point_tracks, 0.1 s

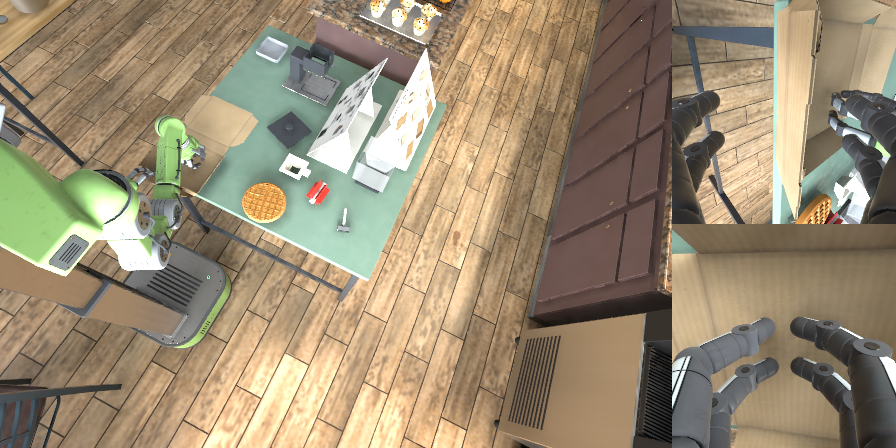R -571 -264 1423, -4 24 97, -43 87 -23, 10, tips 18 -14 146, 18 13 145, -18 13 145, -18 -13 145. L -703 -142 1298, 20 -28 94, 38 -86 -34, 97, tips 18 55 147, 18 -58 147, -18 -59 147, -18 59 147. Base. Camera 2064, 11 -37 -92
0: (184.2, 145.1, 1.306)
1: (197.5, 155.4, 1.426)
2: (193.6, 161.5, 1.419)
3: (0.018, -0.014, 0.146)
4: (0.018, 0.013, 0.145)
5: (-0.018, 0.013, 0.145)
6: (-0.018, -0.013, 0.145)
10: (121.7, 191.2, 1.185)
11: (149.9, 170.6, 1.278)
12: (143.8, 198.6, 1.318)
13: (0.018, 0.055, 0.147)
14: (0.018, -0.058, 0.147)
15: (-0.018, -0.059, 0.147)
16: (-0.018, 0.059, 0.147)
base: (0.000, 0.000, 0.000)

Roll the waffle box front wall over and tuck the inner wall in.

0: (183.3, 148.5, 1.303)
1: (197.0, 157.9, 1.422)
2: (194.5, 162.1, 1.419)
3: (0.018, -0.008, 0.144)
4: (0.018, 0.005, 0.143)
5: (-0.018, 0.005, 0.143)
6: (-0.018, -0.005, 0.143)
10: (117.8, 190.8, 1.170)
11: (146.3, 174.3, 1.273)
12: (139.3, 199.3, 1.299)
13: (0.018, 0.050, 0.147)
14: (0.018, -0.046, 0.147)
15: (-0.018, -0.048, 0.147)
16: (-0.018, 0.048, 0.147)
